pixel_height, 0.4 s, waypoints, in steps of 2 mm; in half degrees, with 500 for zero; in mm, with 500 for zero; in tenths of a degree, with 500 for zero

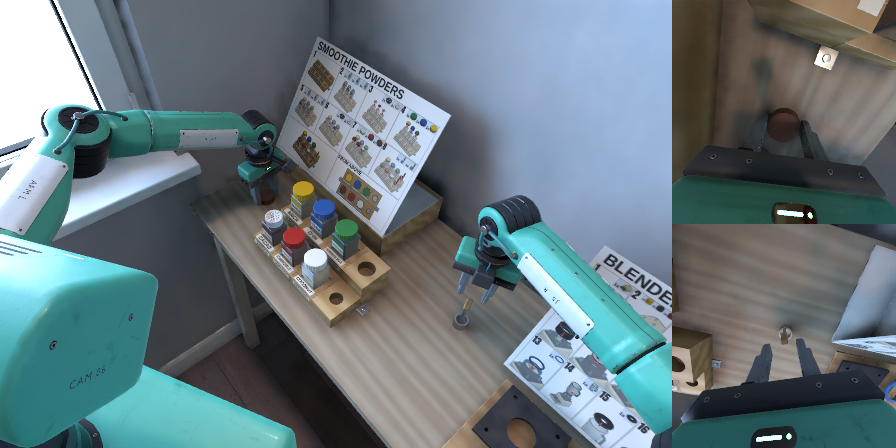R 284 711 455, -1 100 0, 90 1 -45, 36. L -169 804 807, 0 100 0, -69 0 -73, 47. Base. Camera 1624, 2 75 66, 100 -2 0

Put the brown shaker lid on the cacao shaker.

R473291456500500500500 L264184430500499500497 B500500500
